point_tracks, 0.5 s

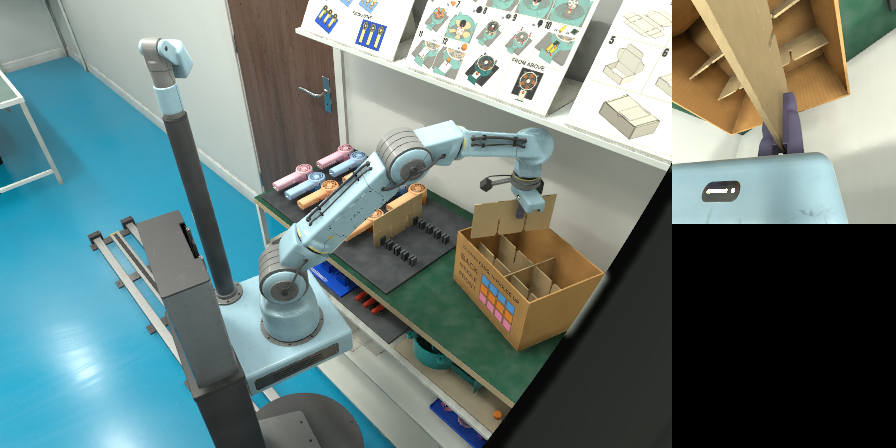R 467 -31 1313, 7 78 63, -12 -62 78, 2. Base. Camera 1085, -7 -78 -63
0: (525.7, 171.6, 1.237)
1: (519.8, 213.6, 1.304)
2: (516.3, 208.4, 1.321)
base: (0.000, 0.000, 0.000)

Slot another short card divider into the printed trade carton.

0: (523.5, 181.5, 1.259)
1: (517.8, 222.1, 1.326)
2: (514.5, 217.5, 1.342)
